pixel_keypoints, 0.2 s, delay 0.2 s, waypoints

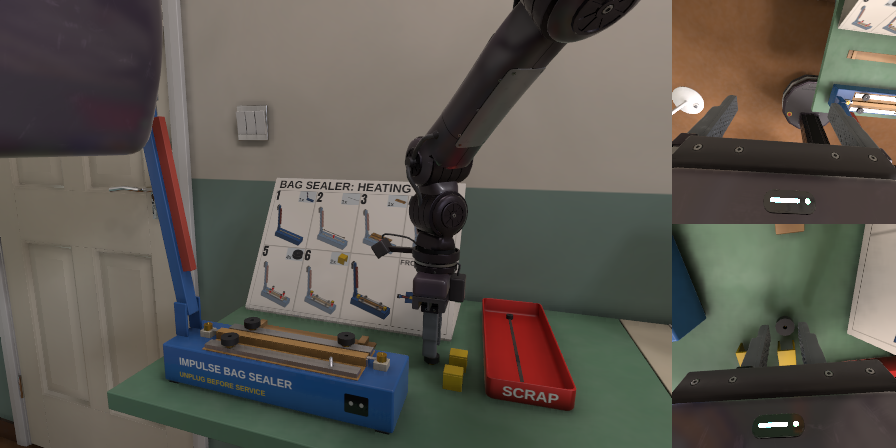R 150 186 666, 0 98 19, 36 -18 92, 33. L -387 -207 779, 0 98 18, 94 6 -33, 110. Base. Camera 341, 0 -98 -18

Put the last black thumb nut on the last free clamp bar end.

R597573503 L283227500318329500263332500 B500500500
